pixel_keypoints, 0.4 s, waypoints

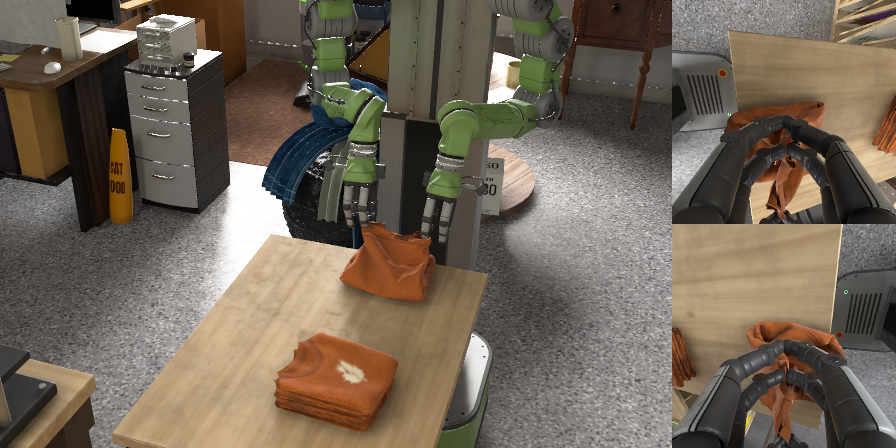R 53 -5 1822, -4 97 23, 33 -20 92, 0, tips 19 -5 147, 18 5 147, -18 9 143, -18 -7 143. L 218 24 1775, -17 95 26, -30 20 -93, 0, tips 19 3 147, 18 -6 148, -18 -4 145, -18 11 147. Base. Camera 1024, 1 -86 -50

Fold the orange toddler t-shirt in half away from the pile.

R529428530525505527527504527t500527483i500461472m500473484r500527483 L611448531598524528600522528t500471481i500540471m500534476r500462475 B500500500
